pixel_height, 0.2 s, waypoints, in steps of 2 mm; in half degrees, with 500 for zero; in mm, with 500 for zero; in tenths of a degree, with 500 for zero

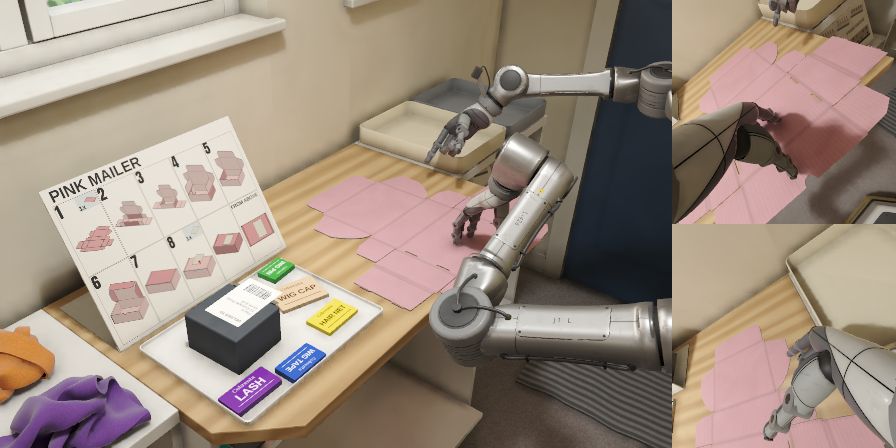R 255 693 1457, -52 50 -69, -39 58 71, 74, tips 9 -10 133, 16 112 134, 6 47 80, -11 43 71. L 331 757 1158, 24 96 -16, 61 -28 -74, 93, tips 15 -28 137, 27 -129 127, 9 -146 126, -15 -130 125. Base. Camera 1591, 0 52 85, 100 0 0

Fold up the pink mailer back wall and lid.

R440152449t500500500i500500500m500500500r500500500 L496245415500500501461t497517498i498536508m497574504r503534506 B500500500
